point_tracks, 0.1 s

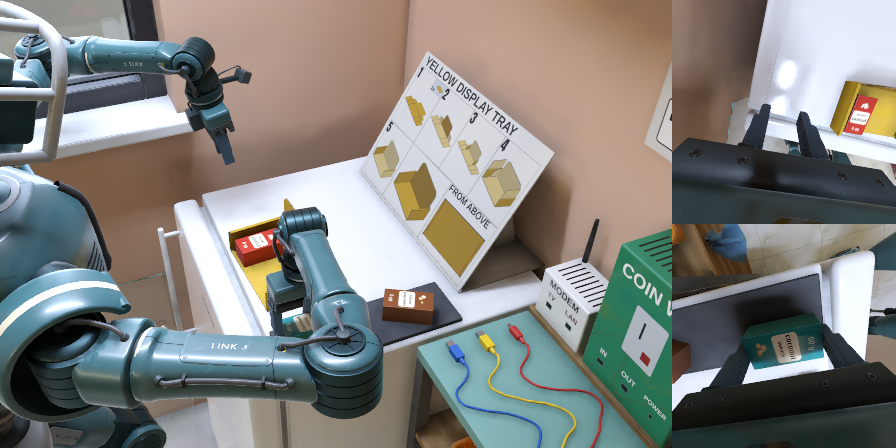R -50 171 1159, 0 78 63, -92 24 -30, 84. L -220 -142 1380, 16 72 67, 43 56 -70, 35. Base. Camera 893, 1 -78 -63
0: (303.1, 272.8, 1.084)
1: (334.1, 317.2, 1.175)
2: (275.2, 335.3, 1.143)
10: (206.7, 100.1, 1.299)
11: (228.3, 158.2, 1.360)
12: (219.3, 144.4, 1.399)
base: (0.000, 0.000, 0.000)

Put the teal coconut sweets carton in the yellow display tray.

0: (302.9, 271.4, 1.082)
1: (333.1, 316.2, 1.172)
2: (276.2, 333.7, 1.142)
